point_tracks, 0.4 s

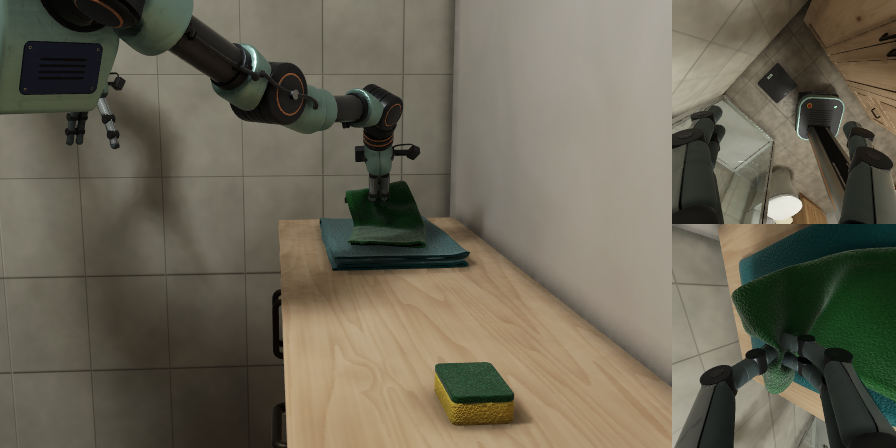R 87 -64 1662, 3 67 74, 6 74 -67, 2, tips 0 -15 144, 12 4 145, -12 4 145. L -508 -177 1655, 0 98 18, 76 12 -64, 126, tips 0 75 145, 12 -74 147, -12 -74 147. Camera 348, 0 -98 -19
0: (377.1, 150.7, 1.573)
1: (375.9, 189.0, 1.669)
2: (376.8, 196.3, 1.655)
3: (0.000, -0.015, 0.144)
4: (0.012, 0.004, 0.145)
5: (-0.012, 0.004, 0.145)
10: (89.6, 80.8, 1.633)
11: (113.1, 140.7, 1.609)
12: (73.8, 137.1, 1.702)
13: (0.000, 0.075, 0.145)
14: (0.012, -0.074, 0.147)
15: (-0.012, -0.074, 0.147)

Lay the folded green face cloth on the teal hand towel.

0: (370.5, 170.5, 1.588)
1: (375.7, 201.0, 1.692)
2: (376.5, 208.6, 1.681)
3: (0.000, 0.011, 0.130)
4: (0.012, -0.015, 0.134)
5: (-0.012, -0.016, 0.134)
10: (89.5, 80.7, 1.633)
11: (112.9, 140.6, 1.609)
12: (73.7, 137.0, 1.702)
